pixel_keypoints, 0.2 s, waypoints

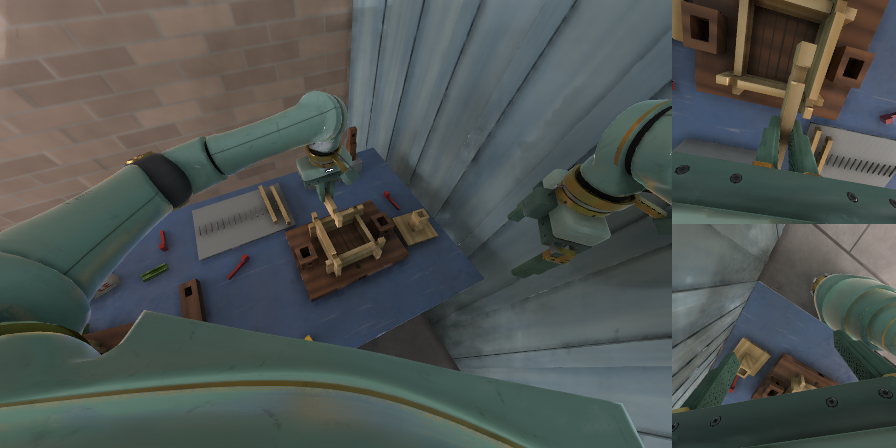R 328 31 401, 0 54 84, -34 79 -51, 110. L -25 -72 568, -1 55 84, -91 35 -24, 11. Base. Camera 615, 0 -55 -84

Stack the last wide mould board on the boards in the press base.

R742461500678483500684573500 L513407474506465481514461477 B500500500
